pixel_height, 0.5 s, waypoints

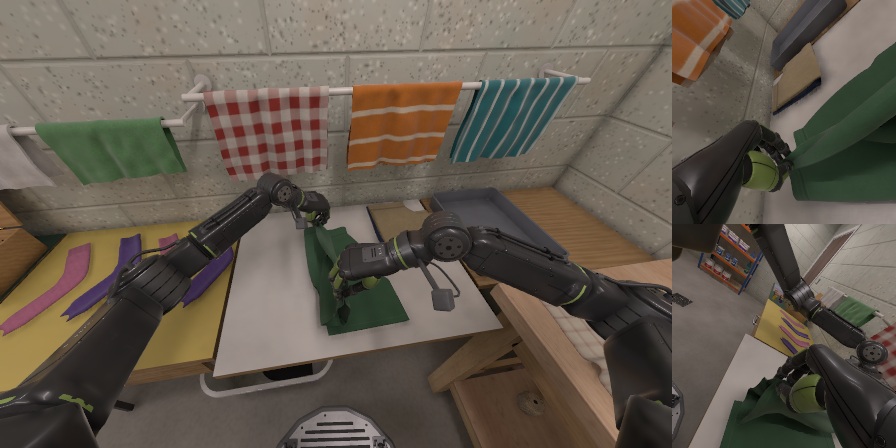R 20 425 238, -27 96 1, -96 -27 4, 0, tips 19 49 121, 25 59 126, 4 54 125, -13 52 122, -28 52 109. L -60 500 522, -7 97 21, -86 5 -51, 0, tips 19 -45 122, 23 -59 126, 4 -58 125, -12 -53 122, -27 -55 109. Base. Head -1 44. Camera 593, 0 70 72, 100 0 0

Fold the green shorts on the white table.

R363295142501501504500t501521489i495480491m501492496r500498499l500500500 L322223084500499502500t501476487i497518493m500508496r500500500l500500500 B500500500
